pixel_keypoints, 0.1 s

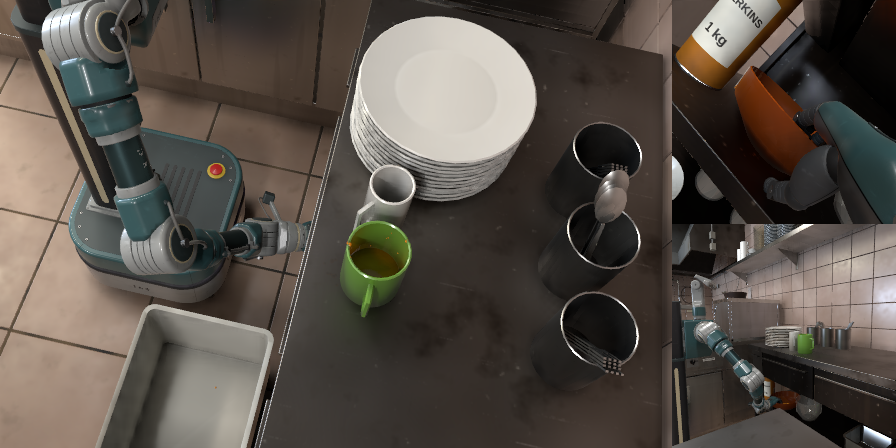R 34 38 1609, 54 36 76, 82 -44 -37, 41, tips 15 19 124, 21 75 126, 4 75 125, -12 75 121, -27 77 109. Camera 1485, 8 -45 -89

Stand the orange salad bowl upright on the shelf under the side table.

R481490490499529491524509490t500500500i500500500m501500500r500500500l500500500
